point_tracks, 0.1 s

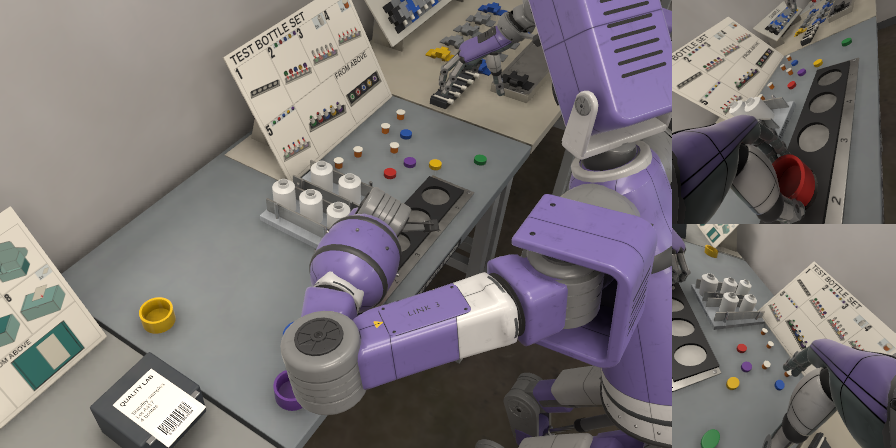R 291 -286 1385, 1 72 70, -99 -6 8, 96, tips 15 -12 123, 24 105 124, 6 106 125, -10 40 66. L 69 55 1198, 0 72 69, 16 68 -71, 50, tips 15 -12 124, 24 -78 125, 6 -77 126, -10 -43 56. Base. Camera 922, -1 -72 -70
0: (479.7, 37.0, 1.302)
1: (499.2, 89.8, 1.381)
2: (444.1, 87.3, 1.390)
3: (0.015, -0.012, 0.123)
4: (0.024, 0.105, 0.124)
5: (0.006, 0.106, 0.125)
6: (-0.010, 0.040, 0.066)
10: (374.9, 204.5, 1.115)
11: (376.1, 266.7, 1.173)
12: (368.6, 239.3, 1.223)
13: (0.015, -0.012, 0.124)
14: (0.024, -0.078, 0.125)
15: (0.006, -0.077, 0.126)
16: (-0.010, -0.043, 0.056)
base: (0.000, 0.000, 0.000)

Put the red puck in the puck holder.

0: (479.7, 37.1, 1.302)
1: (499.1, 89.9, 1.381)
2: (444.1, 87.3, 1.390)
5: (0.005, 0.106, 0.125)
10: (374.0, 208.4, 1.123)
11: (374.4, 267.0, 1.186)
12: (368.5, 245.4, 1.226)
13: (0.016, -0.033, 0.121)
14: (0.023, -0.067, 0.124)
15: (0.006, -0.066, 0.123)
16: (-0.010, -0.043, 0.055)
